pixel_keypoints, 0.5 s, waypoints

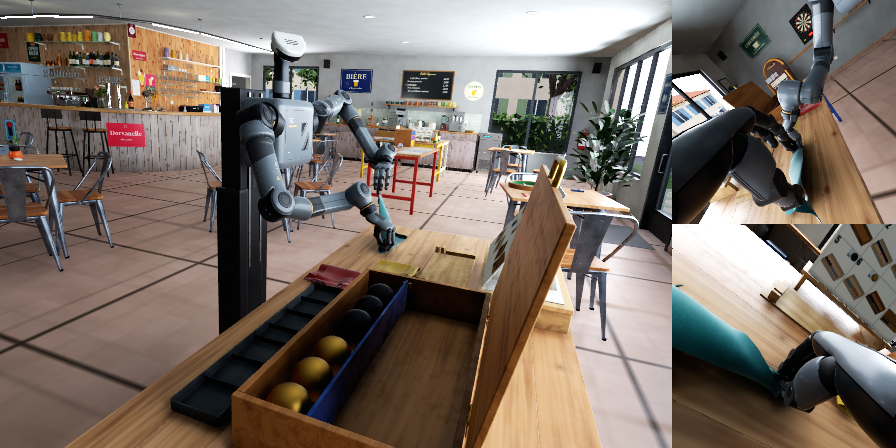R 174 86 1565, -5 96 26, 90 16 -40, 0, tips 17 44 121, 24 57 124, 6 55 124, -13 52 121. L 177 -145 1773, -10 99 -14, 12 15 98, 65, tips 17 -8 123, 28 -90 124, 6 -90 124, -16 -90 121. Base. Camera 495, 6 -96 -26

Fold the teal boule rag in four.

R548488499543535498548536498t505526486i498479491m500492495r500501500 L543405485541449504538449498t500509499i500500500m500500500r500500500 B500500500
